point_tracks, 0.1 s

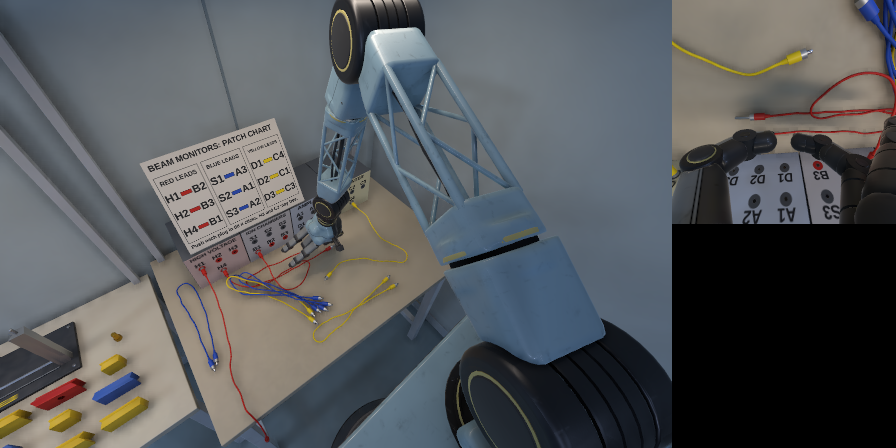R -56 76 1097, -16 51 84, -86 34 -37, 16, tips 0 -21 158, 30 125 157, 0 18 160, -30 125 157. Camera 952, 0 -67 -75
0: (323.4, 227.3, 0.996)
1: (323.7, 242.2, 1.104)
2: (314.9, 245.9, 1.091)
3: (0.000, -0.021, 0.158)
4: (0.030, 0.125, 0.157)
5: (0.000, 0.018, 0.160)
6: (-0.030, 0.125, 0.157)

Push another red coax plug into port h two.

0: (324.4, 225.5, 1.008)
1: (322.4, 241.4, 1.113)
2: (315.4, 246.9, 1.094)
5: (0.000, 0.019, 0.160)
